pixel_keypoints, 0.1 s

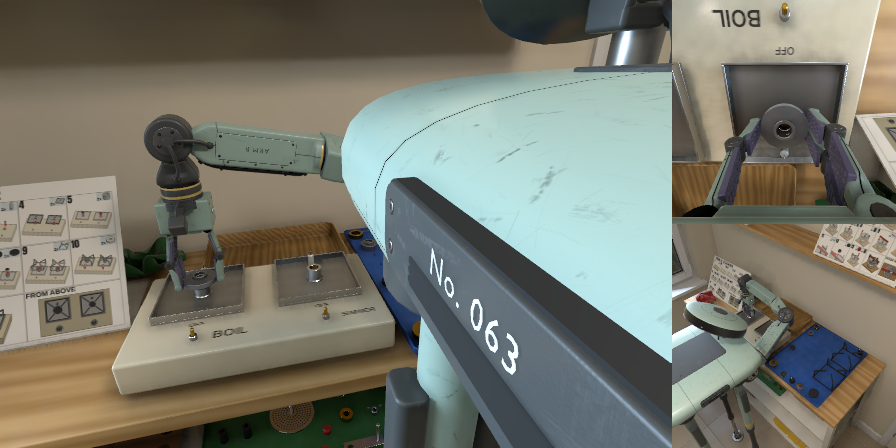R -249 92 665, 4 92 39, -98 11 -17, 56. Base. Camera 443, -4 -92 -39

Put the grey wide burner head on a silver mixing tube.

R351484502384571501344578502 B500500500
